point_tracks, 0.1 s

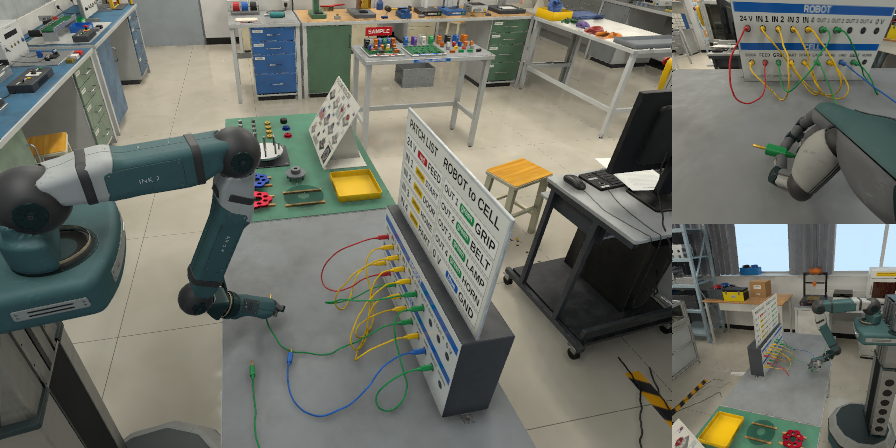R -177 224 1155, 12 27 96, 98 14 -16, 2, tips 18 34 107, 19 57 108, 6 45 63. Base. Camera 889, 1 -81 -58
0: (255.3, 302.8, 1.040)
1: (264.6, 306.3, 1.157)
2: (272.6, 307.8, 1.153)
3: (0.018, 0.034, 0.107)
4: (0.019, 0.057, 0.108)
5: (0.006, 0.045, 0.063)
base: (0.000, 0.000, 0.000)

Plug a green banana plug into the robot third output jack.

0: (262.2, 307.3, 1.047)
1: (269.5, 315.2, 1.160)
2: (276.9, 316.3, 1.157)
3: (0.019, 0.042, 0.103)
4: (0.020, 0.050, 0.104)
5: (0.006, 0.044, 0.063)
base: (0.000, 0.000, 0.001)
